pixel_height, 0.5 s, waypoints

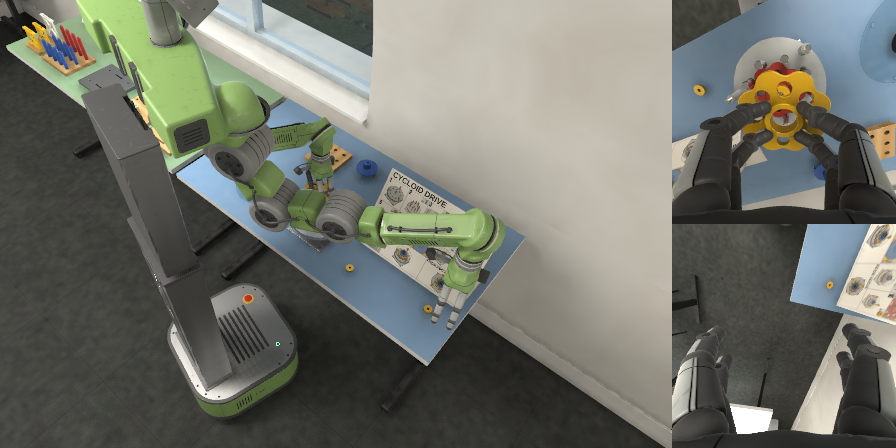R 315 1033 615, 0 100 0, 44 0 90, 126, tips 18 -74 147, 18 74 147, -18 74 147, -18 -74 147. L -10 1265 1162, -1 100 0, -45 0 89, 27, tips 19 21 146, 18 -22 146, -18 -20 145, -18 20 145. Base. Camera 1462, 3 78 63, 100 -4 0

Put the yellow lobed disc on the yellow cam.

R452296429 L317201143500500499485t499487495i502520493m502517494r502481493 B500500500
